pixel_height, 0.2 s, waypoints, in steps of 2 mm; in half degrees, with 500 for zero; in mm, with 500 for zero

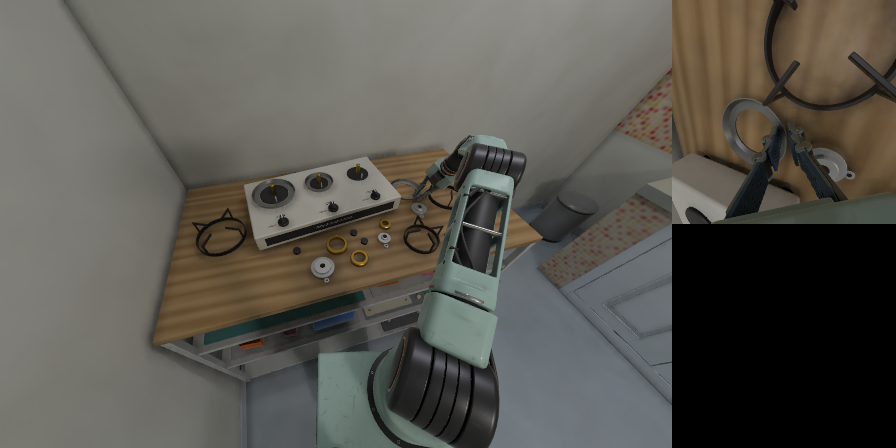R 355 639 725, -24 93 29, 60 38 -71, 15. Camera 1513, 0 75 66, 100 0 0

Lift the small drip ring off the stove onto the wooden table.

R419191445500500500501
